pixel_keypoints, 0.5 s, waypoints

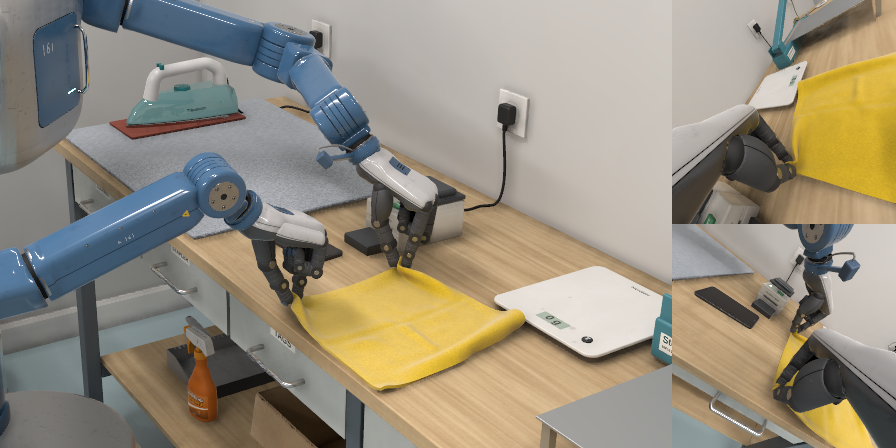R -74 112 1854, 8 89 46, 83 -31 46, 0, tips 20 55 177, 23 77 179, 9 64 89, -14 61 79, -31 59 72. L 121 59 1974, 0 93 38, -96 -10 26, 0, tips 22 -51 177, 24 -73 178, 9 -64 89, -14 -61 80, -31 -59 72. Camera 861, 2 -92 -39

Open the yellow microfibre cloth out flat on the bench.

R449500512446599509456594509t502502497i500500498m500499506r500498505l501497508 L562456507555548508565550508t500496497i499496499m500503510r500501505l501503508
